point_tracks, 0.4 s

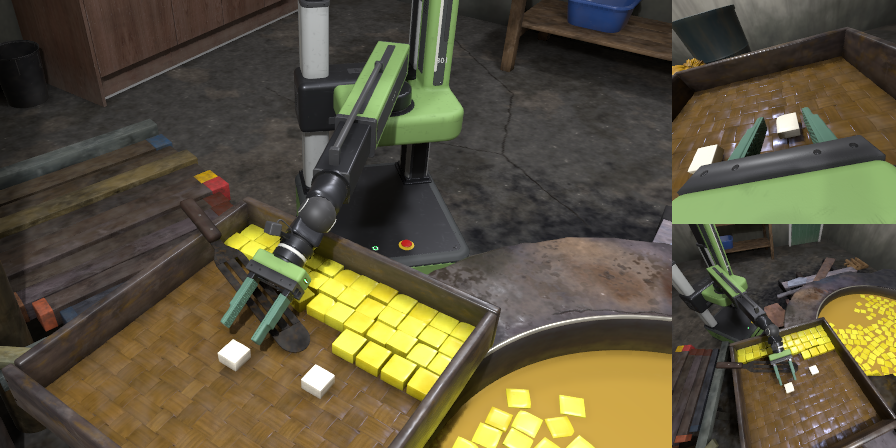R -168 189 1181, -51 80 -31, -82 -35 45, 62. Camera 1000, 1 -79 -61
0: (278.1, 272.6, 1.218)
1: (259.6, 337.0, 1.163)
2: (225.4, 317.7, 1.200)

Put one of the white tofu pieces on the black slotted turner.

0: (278.2, 275.2, 1.222)
1: (259.8, 339.5, 1.167)
2: (225.7, 320.2, 1.204)
